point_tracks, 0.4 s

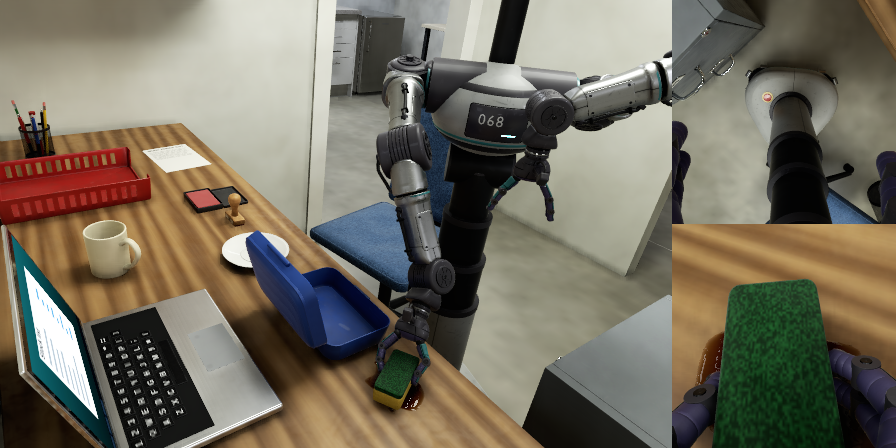R 99 240 785, -39 87 -31, -89 -27 36, 44, tips 0 -31 96, 8 24 97, -8 24 97. L 320 -25 837, -7 88 48, -98 -16 14, 83, tips 0 50 96, 8 -49 97, -8 -49 97. Camera 1341, 7 -88 -48
0: (420.3, 302.8, 0.821)
1: (414.5, 378.3, 0.773)
2: (377.8, 363.4, 0.796)
3: (0.000, -0.031, 0.096)
4: (0.008, 0.024, 0.097)
5: (-0.008, 0.024, 0.097)
10: (538.6, 142.5, 0.780)
11: (489.2, 204.0, 0.844)
12: (550.5, 213.3, 0.830)
13: (0.000, 0.050, 0.096)
14: (0.008, -0.049, 0.097)
15: (-0.008, -0.049, 0.097)

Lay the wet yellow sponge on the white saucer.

0: (427.9, 303.5, 0.830)
1: (421.0, 376.9, 0.784)
2: (392.6, 366.7, 0.799)
3: (0.000, -0.025, 0.096)
4: (0.008, 0.020, 0.096)
5: (-0.008, 0.020, 0.096)
10: (538.8, 142.4, 0.780)
11: (489.3, 203.9, 0.844)
12: (550.7, 213.2, 0.830)
